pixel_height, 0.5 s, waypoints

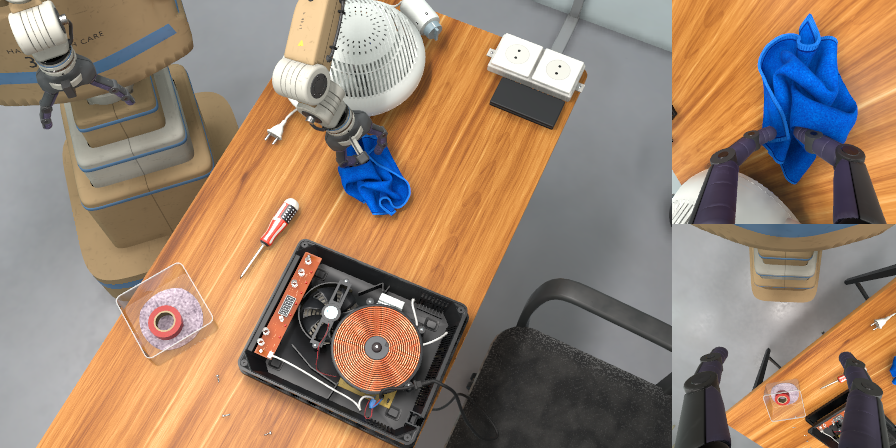R -487 1227 761, 0 100 0, 95 0 30, 126, tips 0 -74 146, 0 74 147. L 6 1442 778, 36 93 4, -82 34 -47, 19, tips 0 19 145, 0 -16 145. Camera 1488, -4 92 40, 100 4 0

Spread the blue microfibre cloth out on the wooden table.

R087110261500500500500 L370153048500500500481t500486496i500518494
